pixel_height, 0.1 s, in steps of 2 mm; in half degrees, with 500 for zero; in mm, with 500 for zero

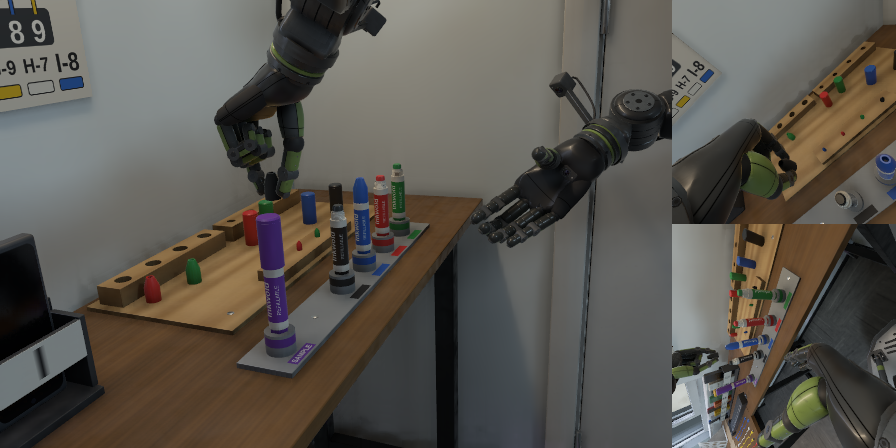R 200 206 743, -67 -8 -74, -49 79 37, 96, tips 15 -12 123, 21 106 124, 4 106 125, -13 107 122, -28 104 102. L -82 165 677, -1 100 0, 85 1 -53, 5, tips 15 -33 124, 16 -61 125, 7 -45 62, -10 -42 56, -22 -42 51. Camera 1045, -2 30 95, 100 6 0

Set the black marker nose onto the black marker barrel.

R508188419t500500500 L298175444500500499495t501491497i502509497m500500500r500500500l500500500
